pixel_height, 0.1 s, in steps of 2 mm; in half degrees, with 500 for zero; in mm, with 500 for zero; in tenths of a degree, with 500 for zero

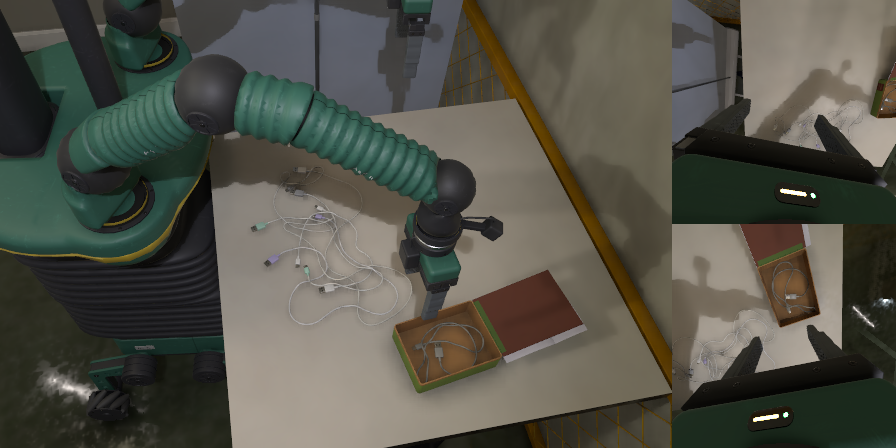R 154 840 479, 0 100 -1, 23 -1 -97, 77. L 145 706 922, 0 100 0, 6 0 -100, 110. Base. Camera 1809, 1 81 59, 100 -2 0

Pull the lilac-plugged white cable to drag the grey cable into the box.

done
